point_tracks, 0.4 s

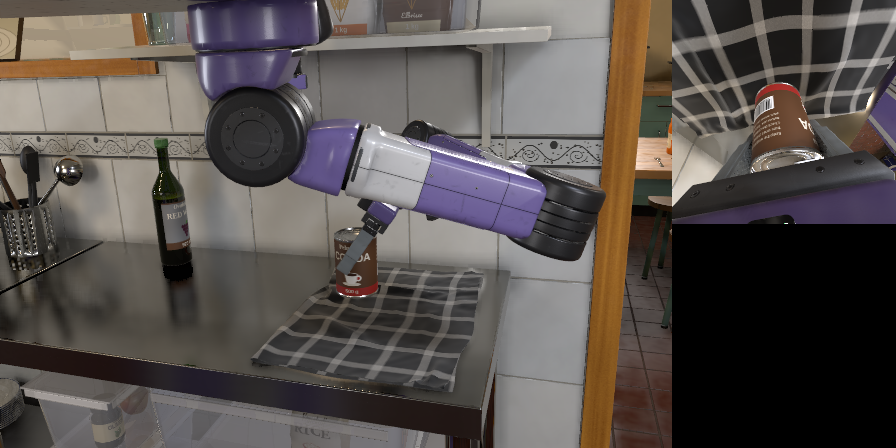R 28 64 1206, -50 77 39, -24 31 -92, 80. Camera 1416, -5 -95 -30
0: (383.0, 207.4, 1.159)
1: (355.2, 247.6, 1.252)
2: (343.6, 266.3, 1.160)

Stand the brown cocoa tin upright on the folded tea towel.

0: (410.4, 222.2, 1.150)
1: (379.9, 263.0, 1.236)
2: (371.6, 280.2, 1.157)
